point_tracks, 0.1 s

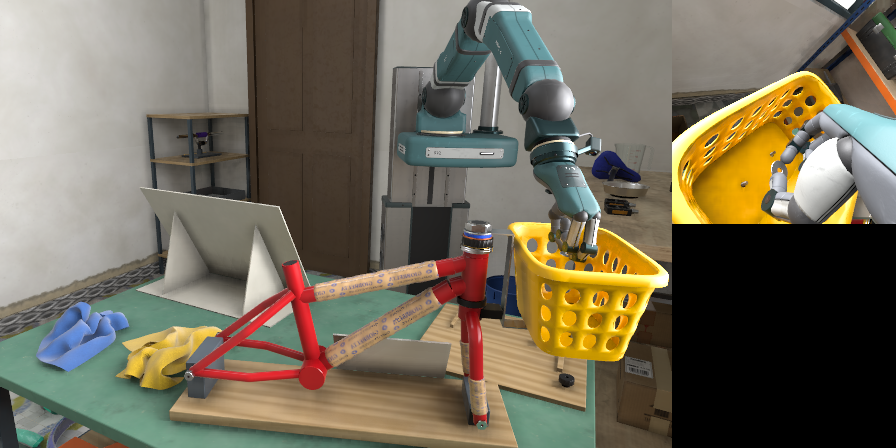R 340 49 717, -2 93 37, 4 37 -93, 6, tips 18 31 107, 18 61 108, 6 44 65. Base. Camera 1234, 2 -97 -26
0: (581.2, 178.2, 0.673)
1: (560.3, 252.6, 0.729)
2: (568.8, 260.2, 0.705)
3: (0.018, 0.031, 0.107)
4: (0.018, 0.061, 0.108)
5: (0.006, 0.044, 0.065)
base: (0.000, 0.000, 0.000)

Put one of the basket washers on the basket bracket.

0: (577.0, 203.2, 0.684)
1: (558.0, 276.0, 0.736)
2: (564.3, 282.1, 0.717)
3: (0.017, 0.034, 0.105)
4: (0.019, 0.058, 0.106)
